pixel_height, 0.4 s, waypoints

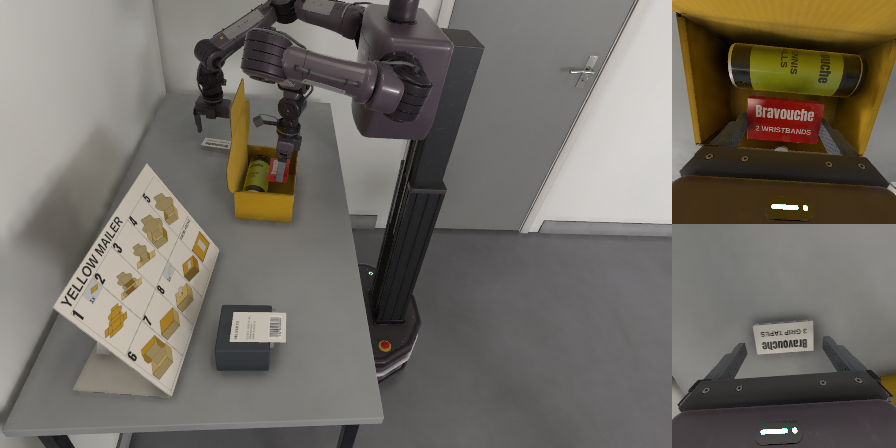R -336 786 1382, 1 99 11, 100 0 -9, 110. L -89 747 1128, -13 99 0, -1 0 100, 98. Base. Camera 855, 7 64 76, 99 -11 0

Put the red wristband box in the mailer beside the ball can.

R216130069500500500500 L279185039500500500495 B500500500
